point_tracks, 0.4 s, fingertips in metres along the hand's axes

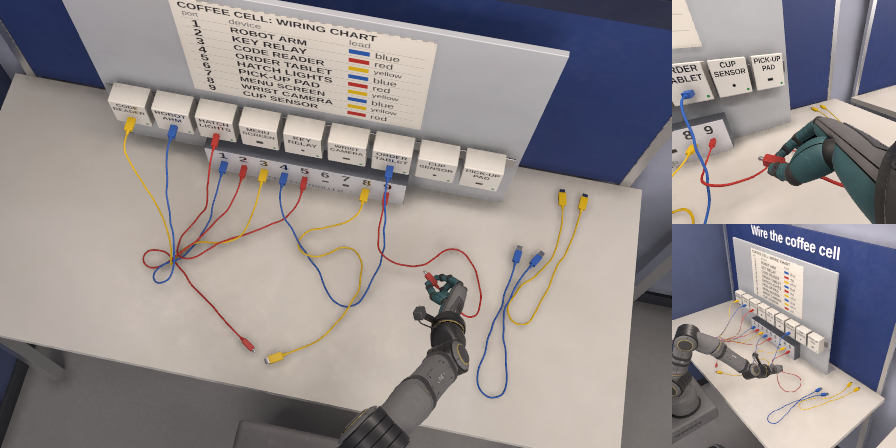R 198 117 1709, -46 -34 82, 80 -55 22, 1, tips 13 30 105, 13 50 105, 6 37 56. Base. Camera 1755, 0 -37 -93
0: (467.5, 305.7, 1.610)
1: (428.6, 283.9, 1.706)
2: (436.8, 277.9, 1.711)
3 thumb: (0.013, 0.030, 0.105)
4 index: (0.013, 0.050, 0.105)
5 middle: (0.006, 0.037, 0.056)
base: (0.000, 0.000, 0.000)

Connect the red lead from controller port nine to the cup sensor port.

0: (451.3, 286.1, 1.599)
1: (425.8, 257.1, 1.701)
2: (435.2, 254.3, 1.703)
3 thumb: (0.015, 0.041, 0.100)
4 index: (0.015, 0.039, 0.101)
5 middle: (0.006, 0.038, 0.053)
